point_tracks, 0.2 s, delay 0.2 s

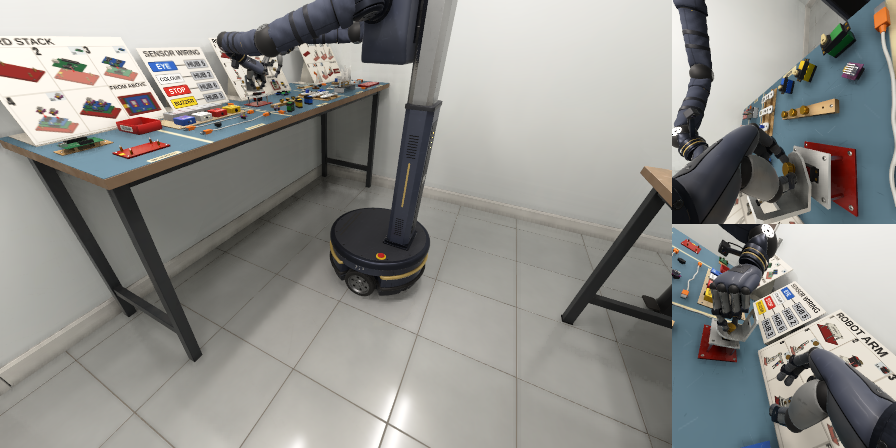R -334 -781 1453, -25 86 44, -86 1 -52, 33, tips 15 23 125, 24 71 125, 7 71 125, -10 41 66, -22 39 60. L -368 -648 1320, -15 45 88, -95 17 -25, 6, tips 16 -32 124, 15 -62 125, 6 -45 62, -10 -43 56, -22 -42 51. Base. Camera 1127, 2 -83 -55
0: (274.1, 46.1, 1.401)
1: (275.5, 73.8, 1.467)
2: (265.5, 71.1, 1.439)
3: (0.015, 0.023, 0.125)
4: (0.024, 0.071, 0.125)
5: (0.007, 0.071, 0.125)
6: (-0.010, 0.041, 0.066)
7: (-0.022, 0.039, 0.060)
10: (254.4, 61.0, 1.214)
11: (254.0, 85.6, 1.316)
12: (259.7, 85.3, 1.323)
13: (0.016, -0.032, 0.124)
14: (0.015, -0.062, 0.125)
15: (0.006, -0.045, 0.062)
16: (-0.010, -0.043, 0.056)
17: (-0.022, -0.042, 0.051)
base: (0.000, 0.000, 0.000)

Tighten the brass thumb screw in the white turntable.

0: (274.1, 46.1, 1.401)
1: (275.4, 73.8, 1.467)
2: (265.5, 71.1, 1.439)
4: (0.024, 0.070, 0.125)
5: (0.007, 0.070, 0.125)
6: (-0.010, 0.041, 0.065)
7: (-0.021, 0.039, 0.060)
10: (260.4, 61.1, 1.228)
11: (254.1, 86.0, 1.314)
12: (260.3, 85.4, 1.332)
13: (0.016, -0.028, 0.124)
14: (0.015, -0.067, 0.125)
15: (0.006, -0.044, 0.064)
16: (-0.010, -0.042, 0.056)
17: (-0.022, -0.041, 0.052)
